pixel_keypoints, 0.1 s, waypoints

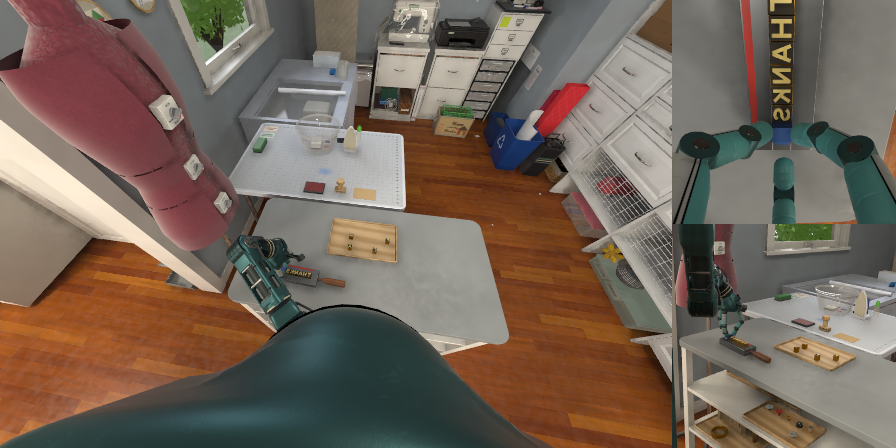R -199 161 813, 0 58 81, -66 61 -43, 23, tips 0 -20 153, 13 8 154, -21 12 152. Base. Camera 1551, 0 -58 -82

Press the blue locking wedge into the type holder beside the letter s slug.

R437541499450556502439572497t500496499i503502500m500500500 B500500500
